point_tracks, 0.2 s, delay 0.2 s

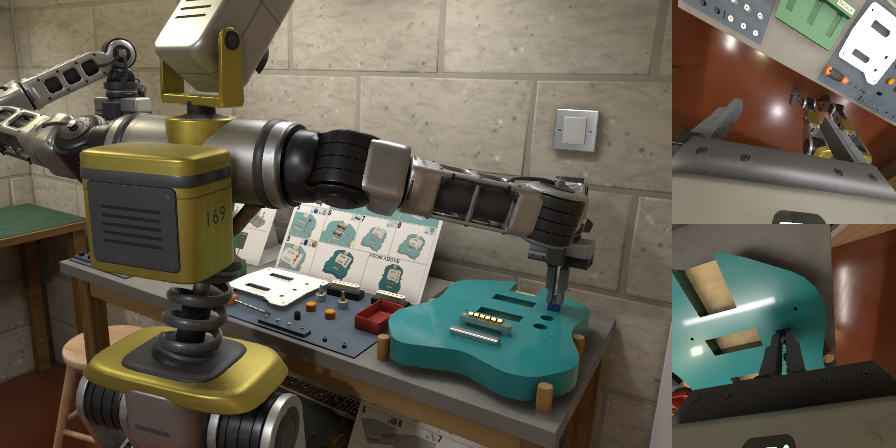R 432 143 1132, -2 97 26, 81 16 -56, 7. L -450 -149 1236, -1 97 26, 93 10 -34, 110. Base. Camera 503, 1 -97 -26
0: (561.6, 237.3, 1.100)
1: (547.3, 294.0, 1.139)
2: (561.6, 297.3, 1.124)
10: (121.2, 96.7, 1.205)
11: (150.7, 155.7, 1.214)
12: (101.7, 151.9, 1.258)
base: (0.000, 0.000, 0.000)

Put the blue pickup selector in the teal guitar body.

0: (560.8, 243.3, 1.104)
1: (548.5, 300.1, 1.140)
2: (558.9, 302.6, 1.129)
